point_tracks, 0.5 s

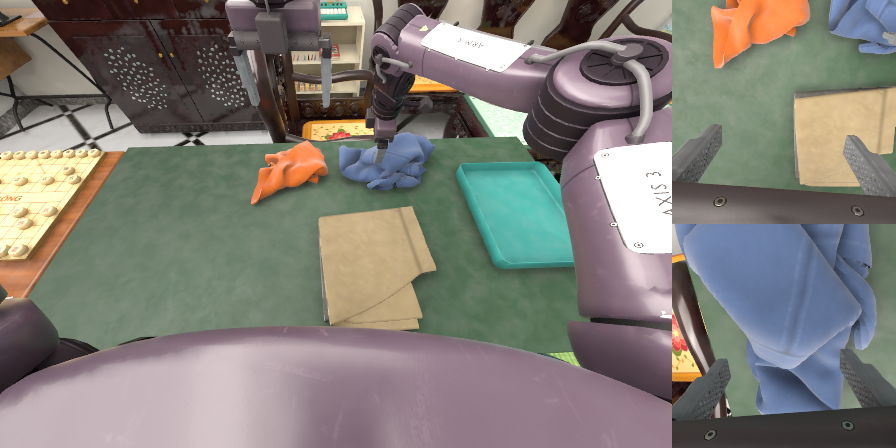R 121 -235 652, 1 31 95, -2 95 -31, 99. L -77 -213 376, 0 53 85, 100 3 -2, 110. Base. Head 2 58. Camera 1299, 0 -53 -85
0: (384.9, 109.8, 0.538)
1: (376.0, 125.8, 0.671)
2: (377.5, 160.1, 0.634)
10: (272.2, -3.4, 0.275)
11: (327.8, 96.7, 0.375)
12: (250.7, 95.0, 0.377)
base: (0.000, 0.000, 0.000)
head: (0.036, 1.005)

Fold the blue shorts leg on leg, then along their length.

0: (381.4, 123.6, 0.580)
1: (373.8, 136.0, 0.712)
2: (374.6, 168.8, 0.675)
10: (272.3, -3.2, 0.275)
11: (327.9, 96.7, 0.375)
12: (250.8, 95.1, 0.377)
